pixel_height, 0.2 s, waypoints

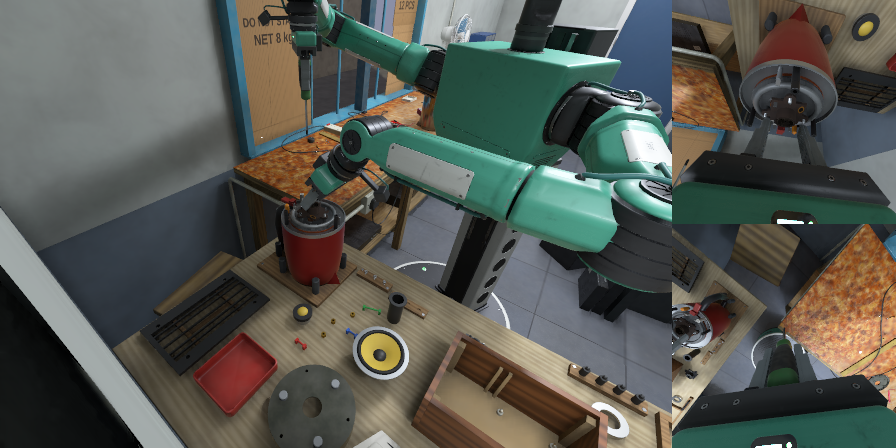R -77 200 876, 0 100 0, -22 0 97, 29. L -36 368 569, -46 82 34, -59 0 -80, 42. Base. Camera 602, 2 61 79, 100 -4 0

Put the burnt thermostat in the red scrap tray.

R303082402500500500471 L313203221 B500500500
